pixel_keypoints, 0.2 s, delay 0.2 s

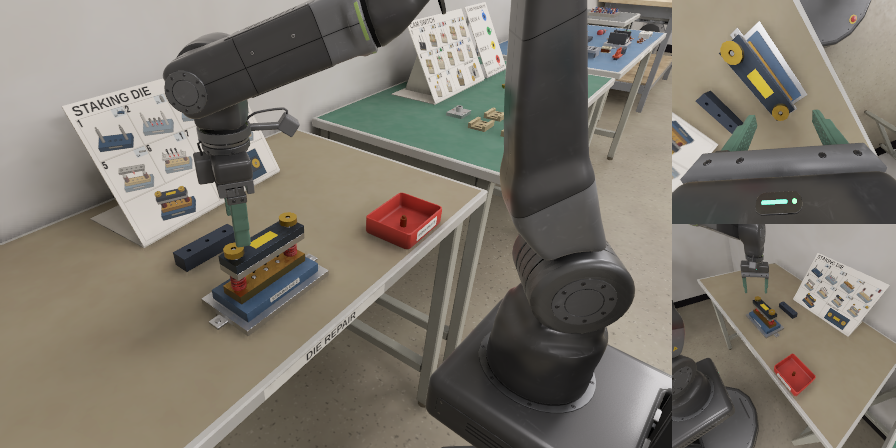R -148 -3 683, 0 84 54, 33 51 -79, 80. Base. Camera 544, 0 -84 -54

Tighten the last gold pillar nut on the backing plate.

R412349457414445463428494458 B500500500
